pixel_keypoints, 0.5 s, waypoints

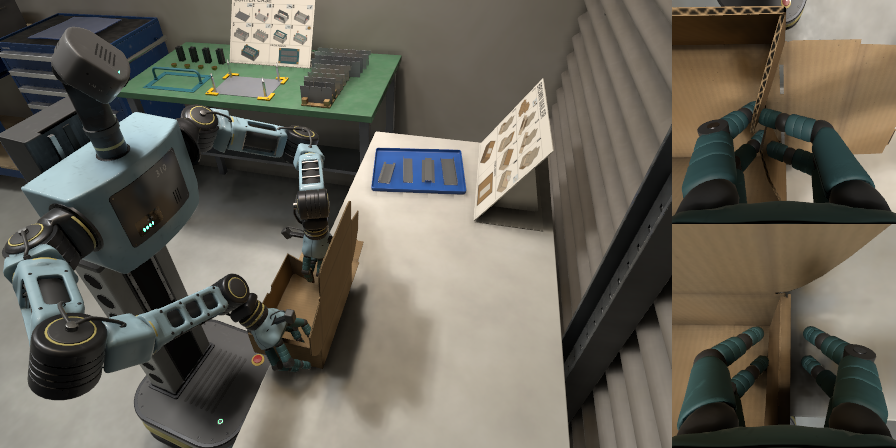R -71 284 958, 66 65 37, -26 66 -70, 40, tips 19 -28 131, 19 28 131, -19 28 131, -19 -25 131. L -40 118 1139, 5 74 67, 30 -65 69, 0, tips 19 -17 115, 19 -31 134, -19 -25 134, -19 -11 113. Base. Camera 1687, -6 -74 -67

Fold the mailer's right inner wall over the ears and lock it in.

R429641497471670504461709499t500500500i500500500m500500500r500500499 L480519499485563501482571501t500491490i500524495m500520495r500491491 B500500500
